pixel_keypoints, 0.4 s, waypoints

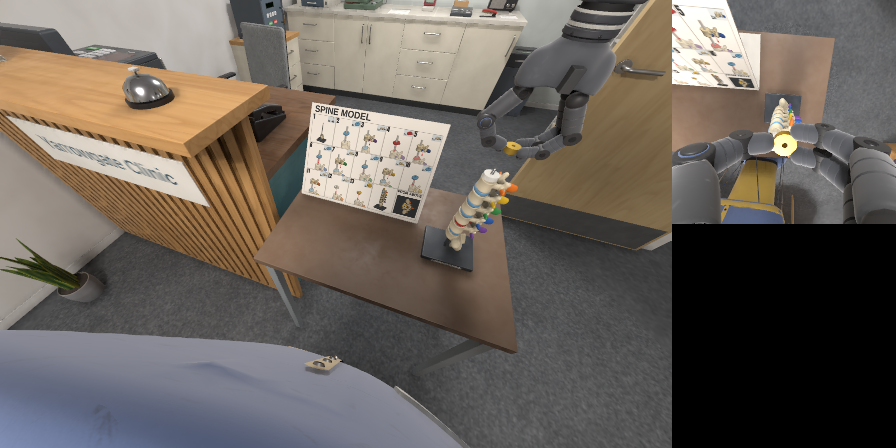R 343 -145 444, 1 63 78, 94 26 -22, 17, tips 0 -22 158, 15 16 159, -15 18 160. Base. Camera 575, 0 -63 -78

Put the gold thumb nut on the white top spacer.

R703314498655409492666411502t500503498i500498499m500497499 B500500500
